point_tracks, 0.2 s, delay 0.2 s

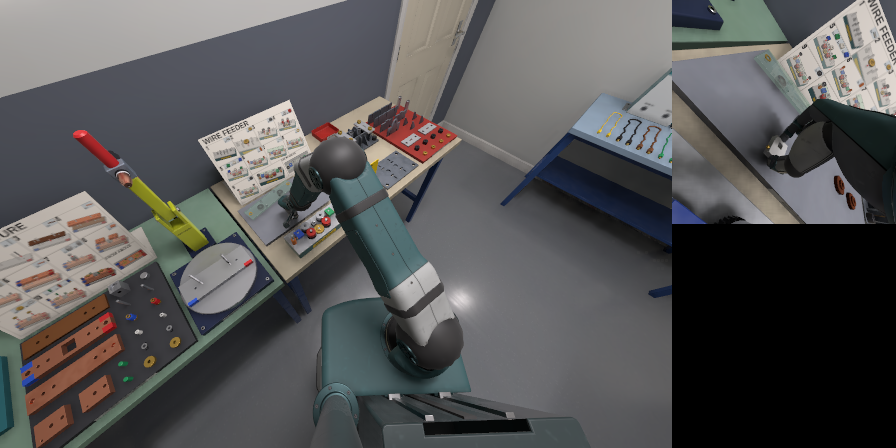R -184 -43 942, 11 43 90, -74 -57 37, 15, tips 15 26 124, 15 68 125, 7 44 66. Base. Head -2 57. Camera 804, 0 -54 -84
0: (282.0, 197.6, 0.835)
1: (294.0, 215.1, 0.936)
2: (288.5, 210.6, 0.949)
3: (0.015, 0.026, 0.124)
4: (0.015, 0.068, 0.125)
5: (0.007, 0.044, 0.066)
base: (0.000, 0.000, 0.000)
head: (-0.027, 1.000)

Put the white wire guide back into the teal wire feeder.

0: (281.4, 191.8, 0.804)
1: (292.7, 209.6, 0.908)
2: (289.4, 206.9, 0.915)
3: (0.016, 0.040, 0.121)
4: (0.016, 0.054, 0.122)
5: (0.007, 0.044, 0.064)
